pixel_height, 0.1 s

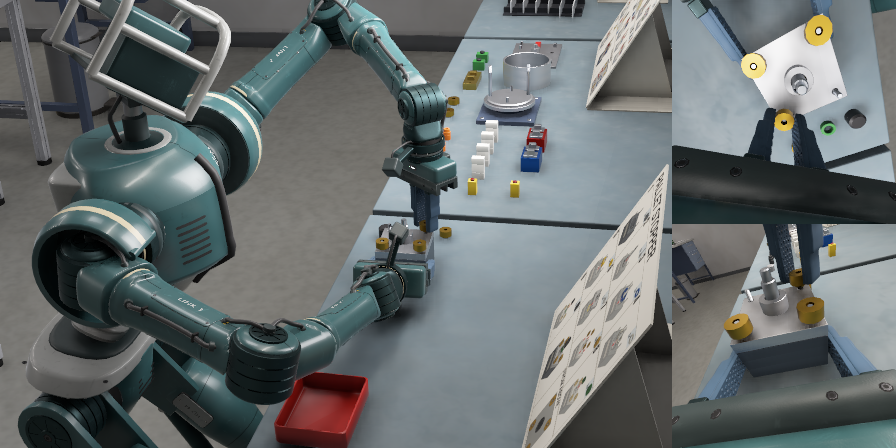R 46 917 1609, 22 29 93, 97 0 -23, 84. L 91 865 1662, 0 100 0, -60 0 80, 20. Base. Camera 943, -3 46 89, 100 7 0

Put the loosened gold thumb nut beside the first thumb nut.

R401264026500500500490 L424220079500443500480 B500500500
